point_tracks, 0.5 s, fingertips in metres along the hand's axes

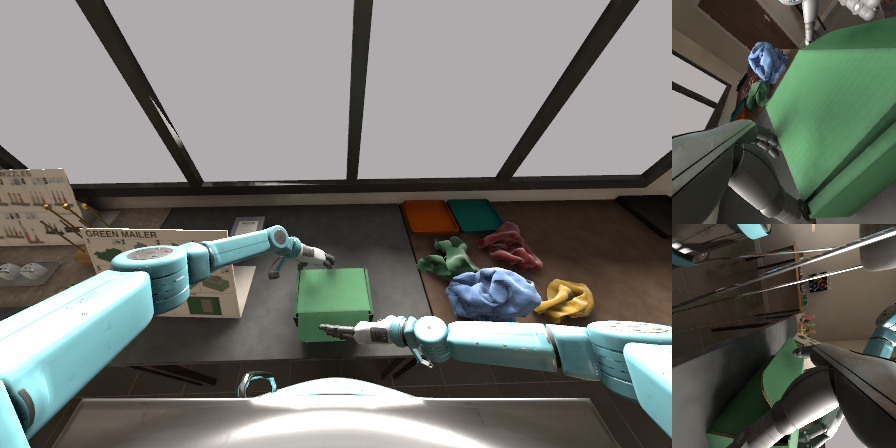R 62 278 640, -23 6 97, -97 8 -23, 96, tips 40 -31 113, 25 134 107, 4 153 102. L -72 151 774, -1 52 85, -100 6 -5, 83, tips 15 2 125, 21 -96 125, 4 -95 125. Base. Head 0 49. Camera 1599, 0 -66 -75
0: (373.5, 339.2, 0.523)
1: (375.7, 316.7, 0.653)
2: (337.2, 324.3, 0.626)
3 thumb: (0.040, -0.031, 0.113)
4 index: (0.025, 0.134, 0.107)
5 middle: (0.004, 0.153, 0.102)
10: (311.6, 252.5, 0.671)
11: (299.3, 267.7, 0.771)
12: (329.1, 265.7, 0.777)
13 thumb: (0.015, 0.002, 0.125)
14 index: (0.021, -0.096, 0.125)
15 middle: (0.004, -0.095, 0.125)
base: (0.000, 0.000, 0.000)
head: (-0.001, 0.850)

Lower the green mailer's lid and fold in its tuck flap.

0: (373.6, 339.6, 0.522)
1: (375.7, 319.4, 0.652)
2: (337.2, 326.7, 0.624)
3 thumb: (0.039, -0.032, 0.112)
4 index: (0.025, 0.135, 0.107)
10: (311.6, 252.6, 0.671)
11: (299.2, 267.8, 0.771)
12: (329.2, 265.8, 0.776)
14 index: (0.022, -0.097, 0.125)
15 middle: (0.004, -0.096, 0.125)
